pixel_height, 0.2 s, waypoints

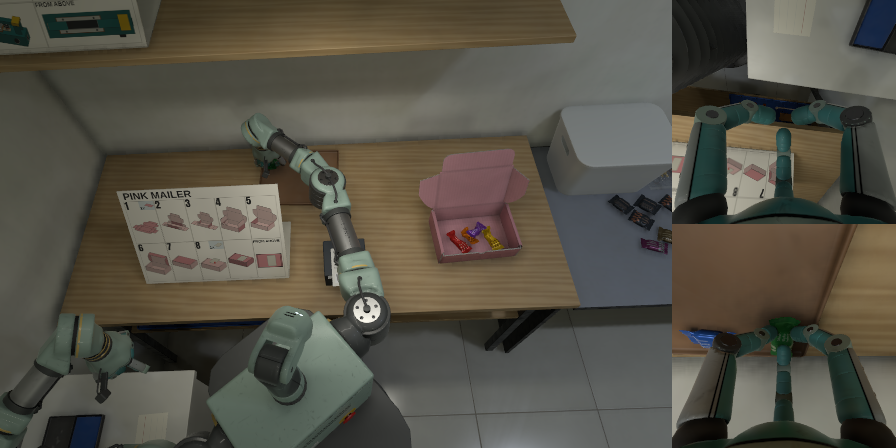R -261 1165 927, -1 96 29, -88 -15 46, 19, tips 0 -18 147, 15 9 147, -15 8 147. L -519 1031 233, 0 100 0, -76 0 -64, 21, tips 0 18 132, 16 -10 133, -16 -9 133. Base. Camera 1192, -3 86 50, 100 4 0

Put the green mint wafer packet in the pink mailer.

R271160024500500500481t500518491i479487488m521488488 L130363160500500500499t500499500i500500500m499500500 B500500500
